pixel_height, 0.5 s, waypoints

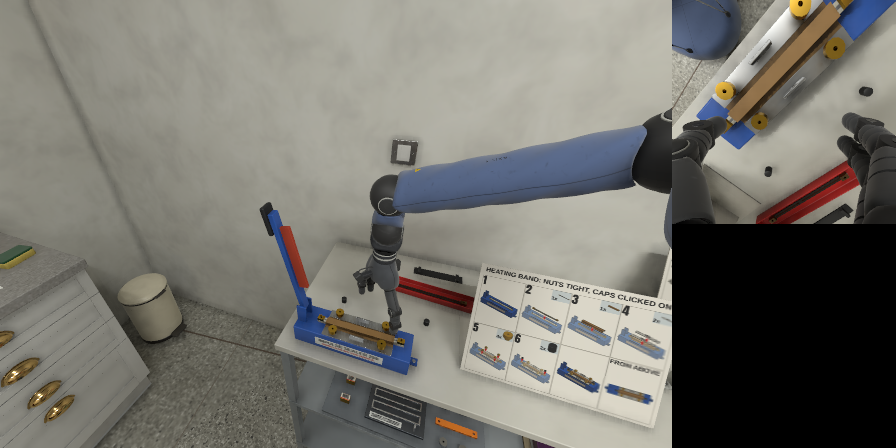R 120 633 557, 0 100 0, -37 0 93, 136, tips 0 -80 177, 15 78 179, -15 78 179. Camera 762, 0 54 84, 100 0 0

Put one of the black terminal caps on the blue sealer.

R352282119500402500469t500514500i500480500m500479500
